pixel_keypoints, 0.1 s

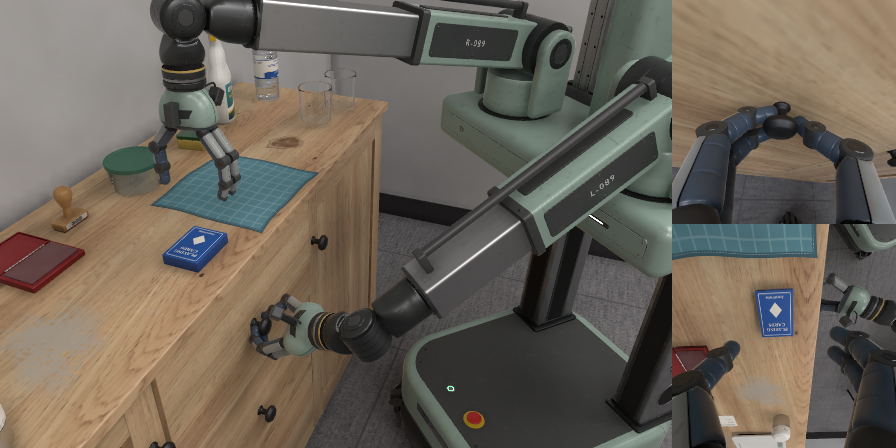R -217 -65 889, -2 88 48, 93 19 -31, 94, tips 0 -56 146, 12 55 146, -12 55 147. L -127 179 1023, -70 6 71, 32 -86 39, 14, tips 0 17 144, 12 -14 143, -12 -15 145. Camera 788, -1 -84 -55

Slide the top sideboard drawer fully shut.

R351322500327426501392446499t500500500i500500500m500501500 L464653501423638499419653504t500472485i500514497m500520491
